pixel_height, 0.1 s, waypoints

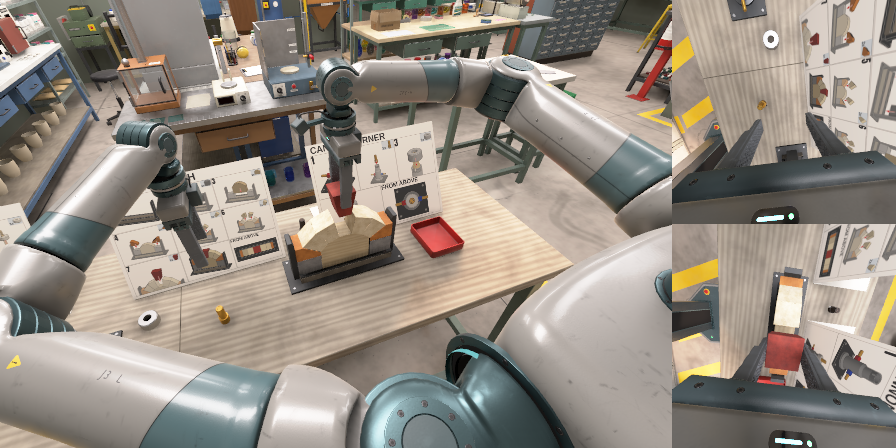R -5 447 591, 0 100 0, -33 0 94, 56. L -325 495 475, 0 100 1, -33 -1 94, 80. Base. Camera 693, -3 68 74, 100 4 0

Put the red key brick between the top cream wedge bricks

R340197238500500500490 L200246198 B501499500
